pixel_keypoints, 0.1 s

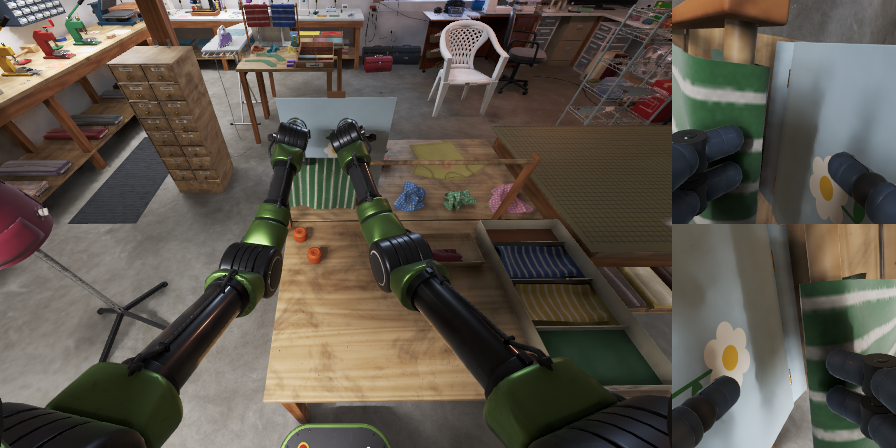R 38 -250 911, 2 15 99, -4 99 -15, 49, tips 0 -34 146, 12 32 146, -12 31 146. L -122 -250 911, -3 16 99, -5 -99 15, 48, tips 0 34 146, 12 -31 146, -12 -31 146. Base. Head 0 48. Camera 881, 0 -67 -74

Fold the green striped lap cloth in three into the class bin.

R511370503510378503510410502t500500500i500501500m500503501 L460370503463378503464410501t500500500i500498501m500497501 B500500500 E499500
